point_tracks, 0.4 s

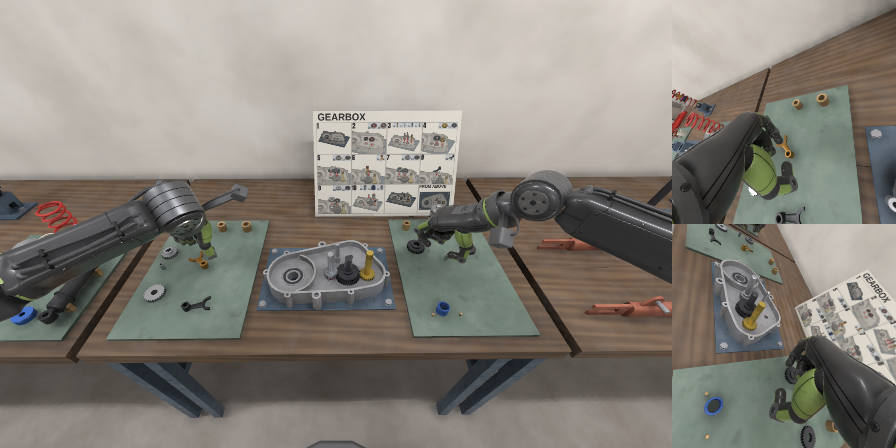R 221 62 583, 0 73 68, -77 -44 47, 22, tips 16 21 106, 17 73 108, 6 44 74, -10 40 66, -22 39 60. L -288 54 611, 1 74 68, 55 56 -62, 17, tips 17 -25 106, 17 -70 107, 6 -43 75, -10 -40 66, -21 -39 60. Base. Head 0 43. Camera 542, 0 -73 -68
0: (454.0, 208.9, 0.501)
1: (446.5, 256.2, 0.573)
2: (428.1, 246.8, 0.593)
3: (0.016, 0.021, 0.106)
4: (0.017, 0.073, 0.108)
5: (0.006, 0.044, 0.074)
6: (-0.010, 0.040, 0.066)
7: (-0.022, 0.039, 0.060)
10: (188.2, 205.4, 0.530)
11: (210.5, 251.7, 0.600)
12: (206.3, 241.8, 0.622)
13: (0.017, -0.025, 0.106)
14: (0.017, -0.070, 0.107)
15: (0.006, -0.043, 0.075)
16: (-0.010, -0.040, 0.066)
17: (-0.021, -0.039, 0.060)
base: (0.000, 0.000, 0.000)
head: (-0.001, 0.751)

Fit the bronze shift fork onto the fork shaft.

0: (453.8, 208.9, 0.501)
1: (446.4, 256.2, 0.573)
2: (428.0, 246.8, 0.593)
7: (-0.021, 0.039, 0.060)
10: (182.2, 207.5, 0.538)
11: (207.3, 251.8, 0.610)
12: (199.0, 244.3, 0.628)
13: (0.017, -0.024, 0.106)
14: (0.017, -0.069, 0.108)
15: (0.007, -0.043, 0.074)
head: (0.001, 0.751)
